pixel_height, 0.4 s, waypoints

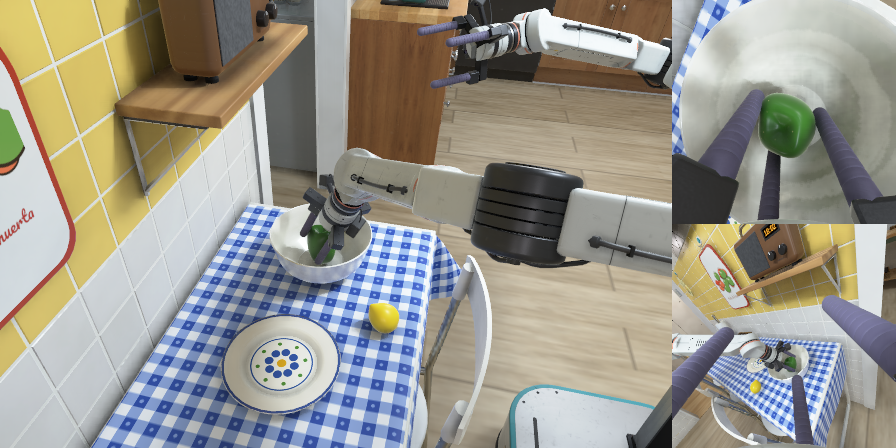R 213 363 1037, -93 7 -36, -36 -40 84, 116. L -30 712 830, -34 90 26, 82 14 56, 67. Camera 772, 1 62 78, 100 -1 0

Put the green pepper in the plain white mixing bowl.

R435052409500500500500 L318246052500500500472
